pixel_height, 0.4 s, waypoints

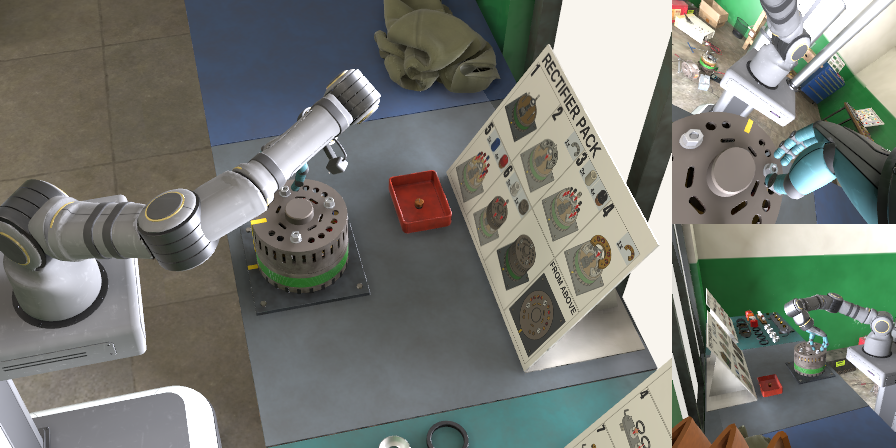R -104 1138 1048, -1 100 1, -99 -1 17, 21, tips 13 23 104, 20 56 105, 6 56 105. Base. Camera 1279, -2 76 65, 100 2 0

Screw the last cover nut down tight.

R284187133499488500499t500500500m500500500 B500500500
